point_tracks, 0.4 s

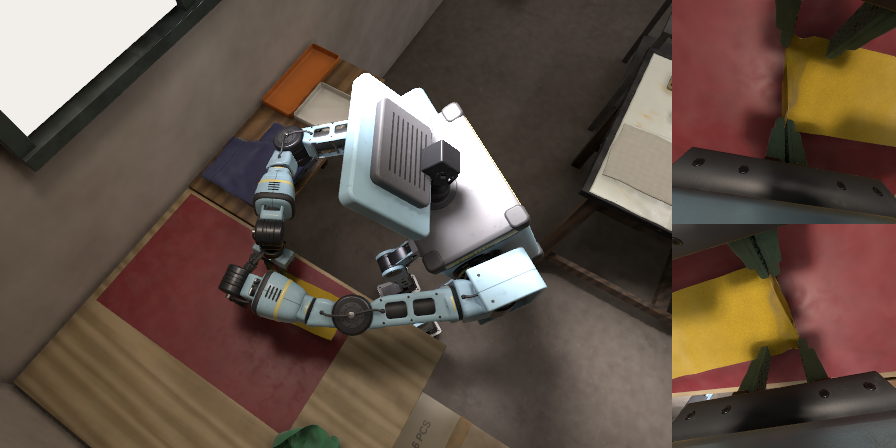R -180 137 1401, -3 55 84, -87 -42 25, 39. L -234 219 1369, 9 35 93, 87 42 -24, 2. Base. Camera 1364, 0 -44 -90
0: (271.9, 248.5, 1.301)
1: (283.6, 272.8, 1.394)
2: (267.1, 264.1, 1.409)
10: (244.5, 288.2, 1.257)
11: (258.7, 299.0, 1.366)
12: (252.6, 295.6, 1.371)
base: (0.000, 0.000, 0.000)

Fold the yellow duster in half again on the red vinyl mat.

0: (270.6, 249.3, 1.306)
1: (283.5, 274.0, 1.399)
2: (263.7, 263.4, 1.416)
10: (244.6, 288.3, 1.257)
11: (258.6, 298.9, 1.366)
12: (252.9, 295.8, 1.371)
